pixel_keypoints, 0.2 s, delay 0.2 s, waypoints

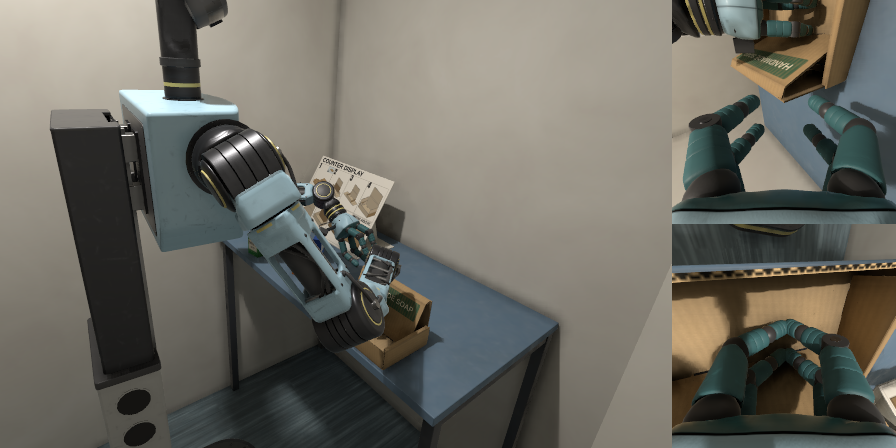R 64 256 1052, -19 77 61, -56 -60 57, 0, tips 18 -2 128, 19 6 131, -19 6 131, -19 -3 130. L 82 88 1134, 54 79 -29, -38 54 75, 49, tips 19 33 131, 19 -33 131, -19 -31 131, -19 31 132. Base. Camera 1457, 6 -92 -39

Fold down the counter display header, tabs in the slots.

R534601502525650502521641502t500527480i500457459m500457460r500541460 L518479485534538488536529485t500492500i500509500m500508500r500493500 B500501500
